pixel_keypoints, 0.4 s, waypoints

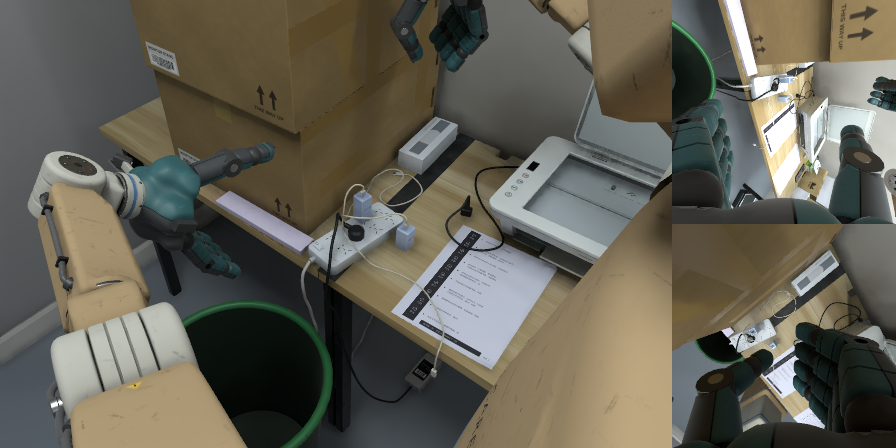R 171 -317 1019, -4 63 78, 97 -17 18, 29, tips 0 -29 180, 43 26 183, 14 26 183, -14 26 183, -43 26 183. L -157 -27 891, 61 5 79, 45 -84 -30, 156, tips 0 97 180, 43 -93 183, 14 -93 183, -14 -93 183, -43 -93 183. Camera 1632, -1 -72 -69

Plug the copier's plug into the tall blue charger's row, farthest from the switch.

R603139506581236501603224509t500500500i500500500m500500500r500500500l500500500 L351447508435375499397521509
